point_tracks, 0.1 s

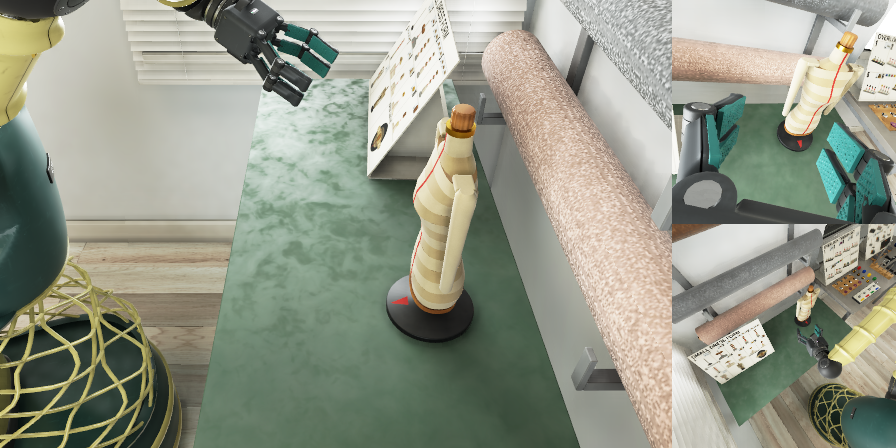R -34 -221 828, 81 58 6, -39 61 -69, 85. Base. Camera 698, 1 -75 -66
0: (245.2, 25.0, 0.821)
1: (326.0, 59.2, 0.864)
2: (296.3, 89.5, 0.792)
base: (0.000, 0.000, 0.000)

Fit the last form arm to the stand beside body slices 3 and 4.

done
